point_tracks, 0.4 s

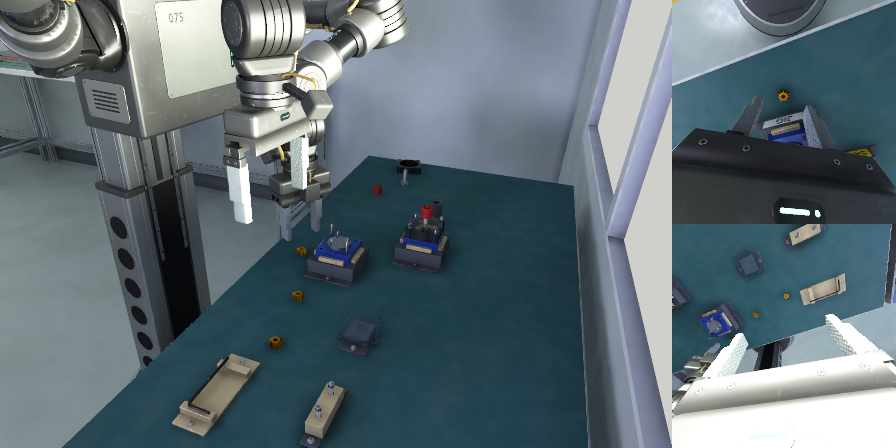R -82 -38 624, -1 88 47, -50 40 -77, 110. L -69 10 956, -1 88 47, 81 -27 53, 56. Base. Camera 515, 1 -88 -47
0: (266.8, 101.3, 0.568)
1: (299.9, 177.3, 0.674)
2: (239.3, 212.9, 0.574)
10: (298.9, 171.8, 0.900)
11: (316.3, 222.9, 0.976)
12: (284.1, 233.4, 0.936)
base: (0.000, 0.000, 0.000)

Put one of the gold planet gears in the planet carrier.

0: (267.0, 101.2, 0.568)
1: (300.1, 177.2, 0.674)
2: (239.5, 212.8, 0.575)
10: (299.4, 180.5, 0.908)
11: (313.3, 231.9, 0.979)
12: (288.3, 239.7, 0.950)
